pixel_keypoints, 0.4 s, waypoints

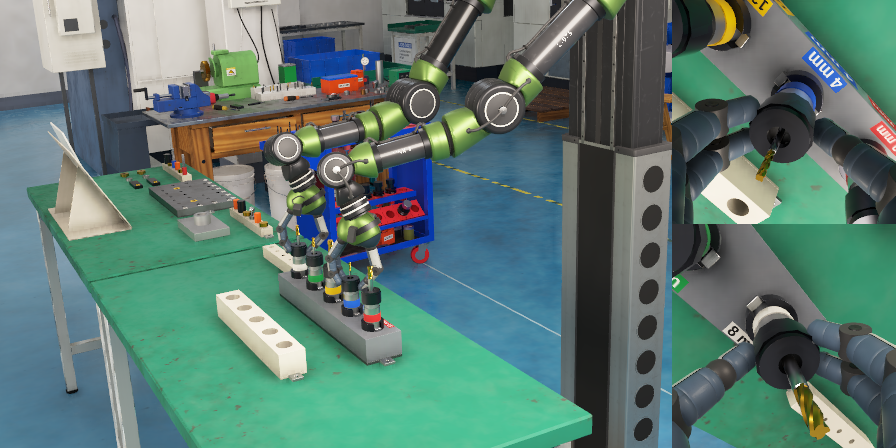R -85 53 2080, -15 93 33, -98 -19 10, 32, tips 0 -25 144, 12 23 146, -12 24 146. L 32 117 1845, -13 91 39, 89 28 -36, 32, tips 0 26 145, 12 -23 146, -12 -23 147. Base. Camera 781, -6 -95 -29

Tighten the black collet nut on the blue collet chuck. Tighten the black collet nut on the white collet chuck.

R461464490463539493460527505t500513496i500490497m500490497 L509508492513590495513576503t500486496i500509498m500510497 B499500500
